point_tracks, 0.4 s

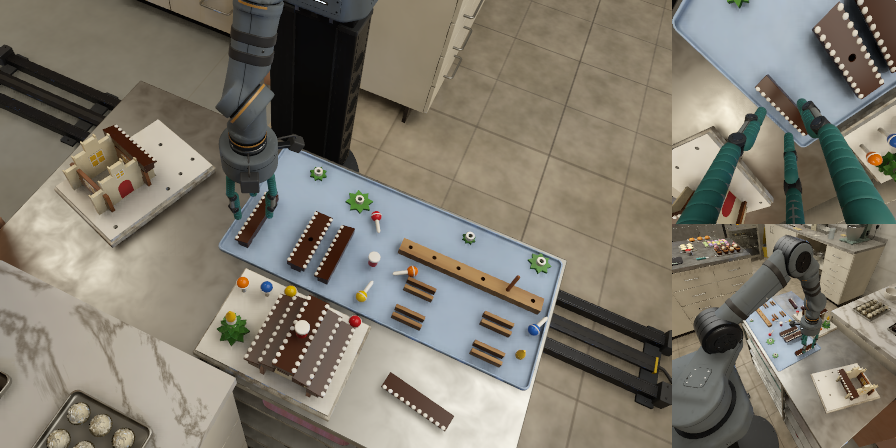R -165 -38 1125, -8 52 85, 91 39 -15, 56. Base. Camera 1008, 8 -52 -85
0: (249.5, 168.1, 1.023)
1: (235.7, 196.9, 1.131)
2: (269.3, 211.6, 1.119)
base: (0.000, 0.000, 0.000)

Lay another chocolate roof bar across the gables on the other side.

0: (249.8, 176.4, 1.043)
1: (236.2, 203.9, 1.151)
2: (269.2, 218.4, 1.139)
